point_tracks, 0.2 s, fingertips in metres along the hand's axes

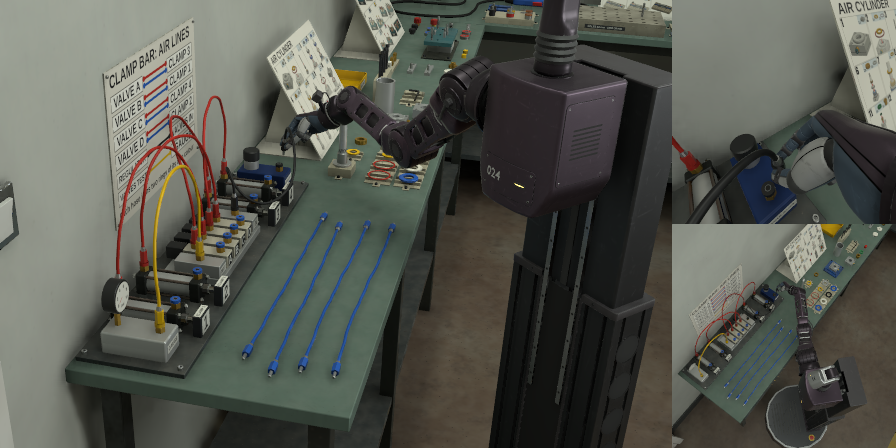R -122 -194 2186, -67 74 3, -38 -38 84, 2, tips 8 29 104, 13 49 105, 5 38 52, -8 35 47, -17 32 45. Base. Camera 924, 3 -89 -45
0: (317.5, 105.1, 2.182)
1: (285.7, 143.8, 2.177)
2: (282.7, 141.1, 2.195)
3 thumb: (0.008, 0.029, 0.104)
4 index: (0.013, 0.049, 0.105)
5 middle: (0.005, 0.038, 0.052)
6 ring: (-0.008, 0.035, 0.047)
7 little: (-0.017, 0.032, 0.045)
base: (0.000, 0.000, 0.000)

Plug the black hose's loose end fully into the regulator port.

0: (314.7, 106.9, 2.183)
1: (283.6, 145.8, 2.174)
2: (280.9, 143.8, 2.191)
3 thumb: (0.014, 0.048, 0.096)
4 index: (0.016, 0.030, 0.097)
6 ring: (-0.008, 0.036, 0.047)
